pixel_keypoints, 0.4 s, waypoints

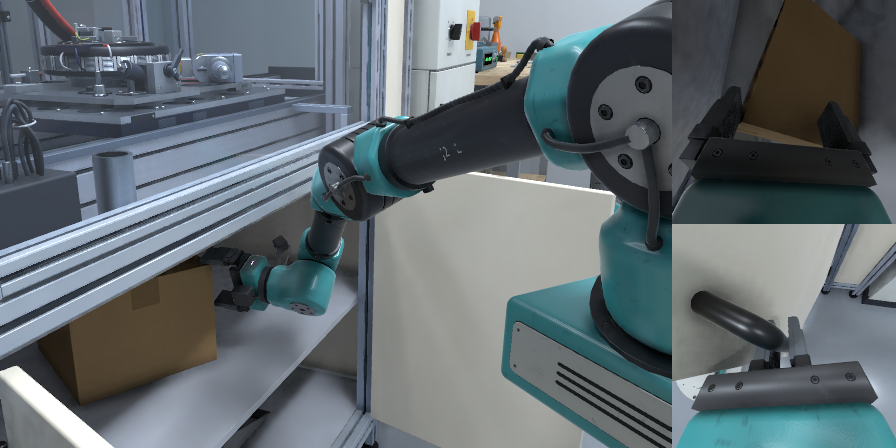R 464 47 1189, -81 55 22, 6 -30 95, 14. L -225 102 1194, -93 -9 35, 13 82 56, 94. Camera 607, 0 -96 -29

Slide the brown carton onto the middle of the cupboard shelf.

R799483502743538507740533496 L446623449398645460377581453
